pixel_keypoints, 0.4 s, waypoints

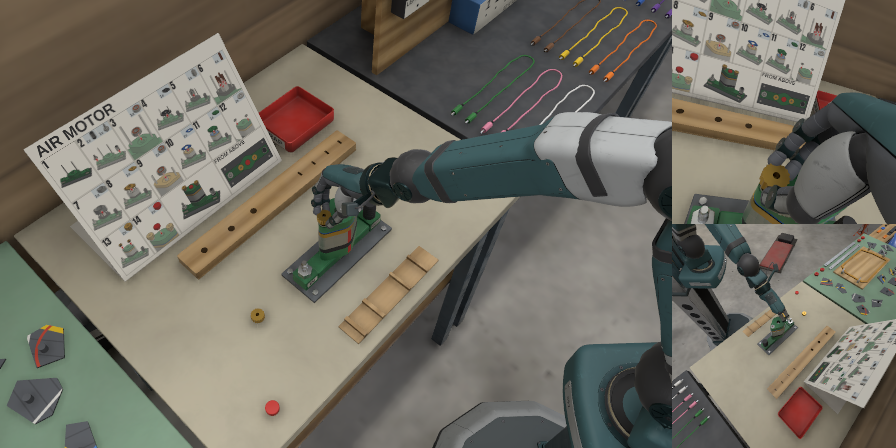R -19 -16 991, -34 65 68, -45 -75 49, 16, tips 12 31 124, 21 62 125, 3 61 124. Base. Camera 964, 0 -58 -82

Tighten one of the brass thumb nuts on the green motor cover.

R516411503491491504486477497t509525491i499484494m501492497 B500500500
